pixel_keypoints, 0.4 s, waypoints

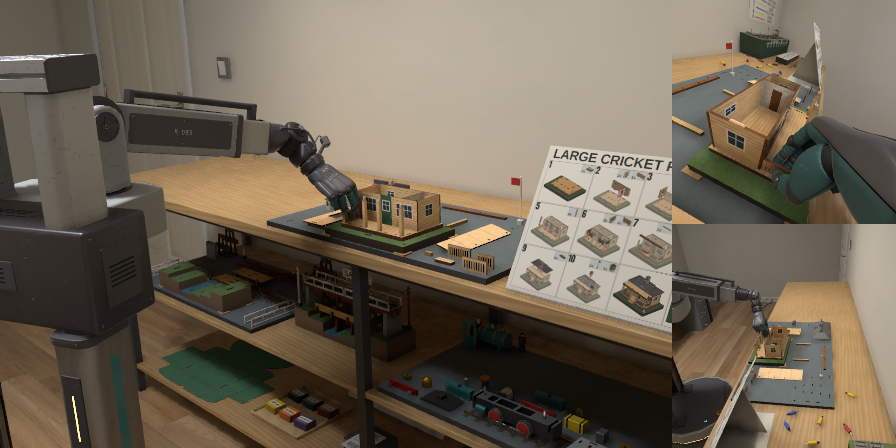R 37 -30 1879, 31 82 49, 68 17 -71, 3, tips 15 37 121, 24 56 121, 6 56 123, -8 29 65, -17 31 57. Base. Camera 550, -5 -96 -27

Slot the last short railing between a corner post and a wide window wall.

R499419500510479501518481499t500496500i500505501m500505500r500500502l500500504 B500500500
